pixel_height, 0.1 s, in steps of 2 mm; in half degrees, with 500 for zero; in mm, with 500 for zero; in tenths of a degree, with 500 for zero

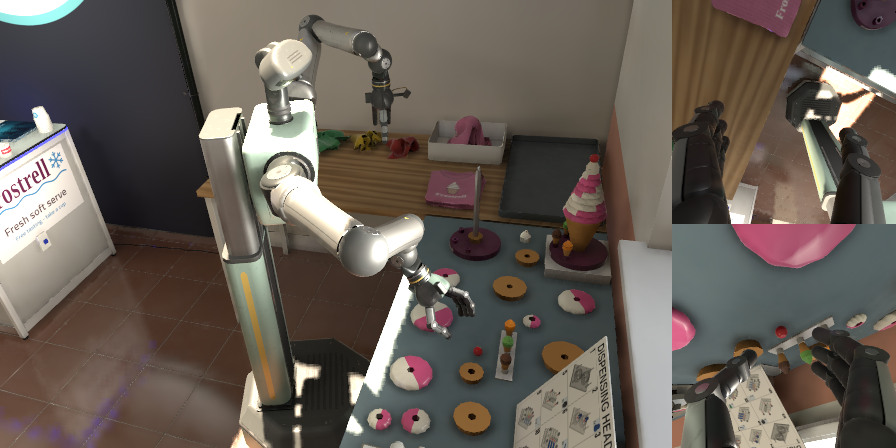R 210 1038 1062, 54 79 -29, 69 -23 68, 63, tips 0 -41 145, 23 40 146, 0 40 146, -23 40 146. L 84 794 1749, 0 100 0, 0 0 -100, 126, tips 0 76 145, 23 -74 147, 0 -74 147, -23 -74 147. Base. Camera 1902, -5 55 83, 100 10 0

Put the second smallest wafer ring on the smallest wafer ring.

R456337431499510501501t500499500i500501501m500500500r500500500 L382128554
